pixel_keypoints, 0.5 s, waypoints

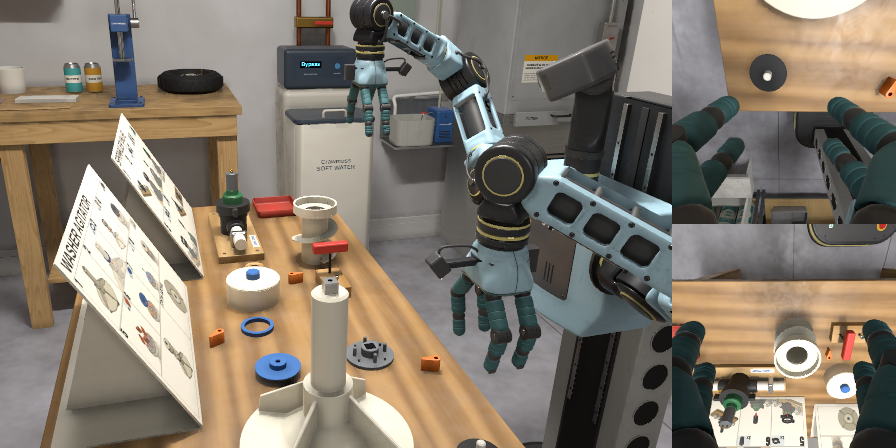R 67 -215 1294, -2 93 36, 28 36 -89, 112, tips 19 -66 131, 19 66 131, -19 66 131, -19 -66 131. L 188 144 749, -2 93 37, -28 -36 89, 64, tips 19 39 131, 19 -41 131, -19 -41 131, -19 41 131. Base. Camera 568, 2 -93 -37

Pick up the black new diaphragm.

R532263501 L668565487640672485672726488t500499500i500502500m500502500r500498500
